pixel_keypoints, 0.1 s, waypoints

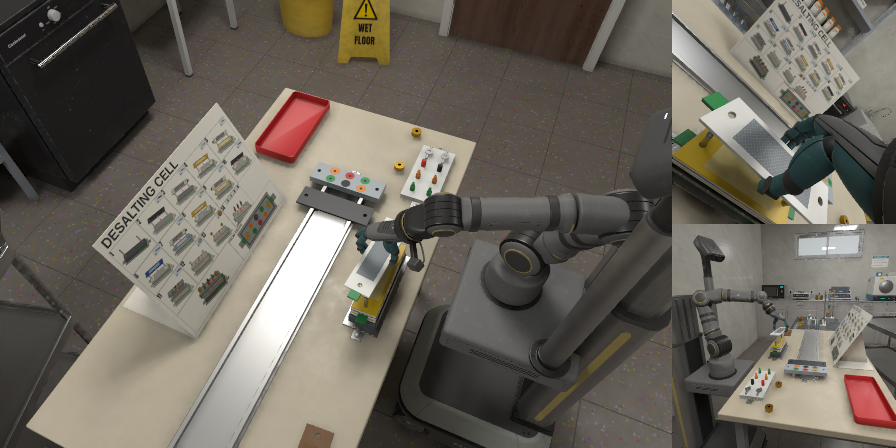R 84 63 1066, 0 59 81, -88 -39 28, 51, tips 13 6 105, 17 69 105, 3 69 105. Base. Camera 1033, 0 -60 -80

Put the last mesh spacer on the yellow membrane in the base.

R547501508555559509529545504t500515499i500493499m500494499 B500499500
